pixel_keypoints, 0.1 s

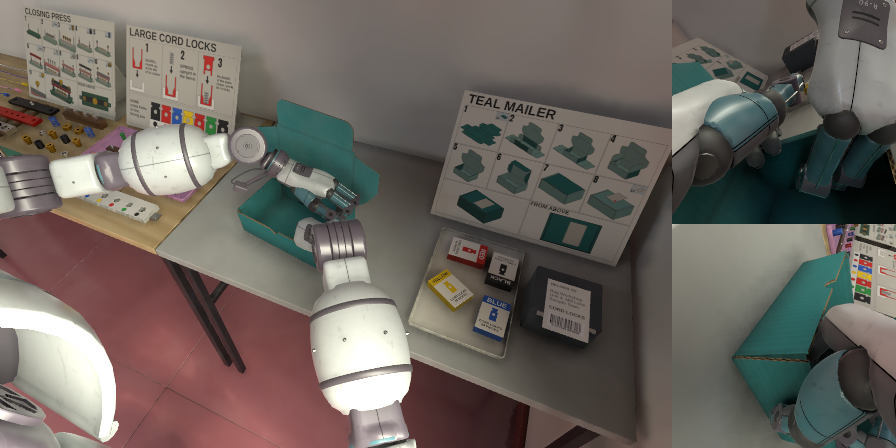R -4 41 923, 43 10 90, -84 -32 44, 4, tips 21 47 152, 30 72 154, 6 71 154. L -13 -8 939, 34 71 62, -91 9 40, 0, tips 83 -118 98, 32 -83 120, 7 -85 127. Base. Camera 1548, -3 -67 -74

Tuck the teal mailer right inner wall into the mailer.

R471522507501527507494524504t501506498i500495498m500497498 L479436504489497503496497505t500500500i500500500m499505505 B500500500
